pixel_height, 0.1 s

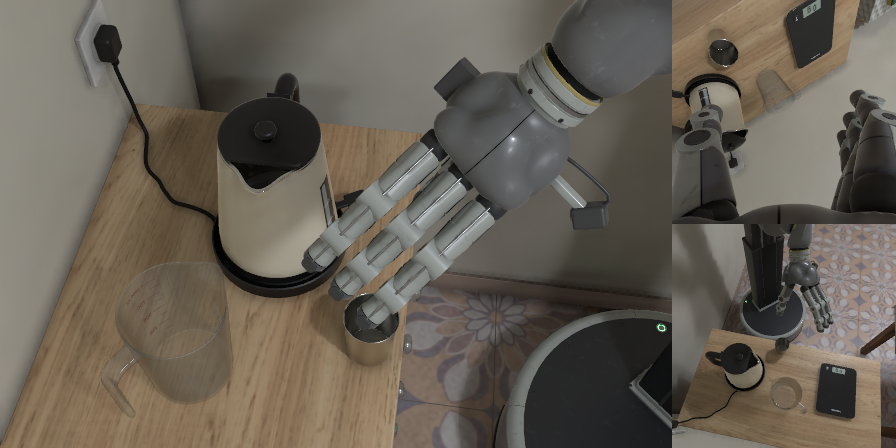R 50 560 384, -59 80 -14, -43 -46 -78, 152, tips 0 -92 176, 30 90 178, 0 90 178, -30 90 178. Camera 886, 0 82 58, 100 0 0

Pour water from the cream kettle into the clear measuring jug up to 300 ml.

R395229319497504501500t500500500i500500500m500500500r500500500
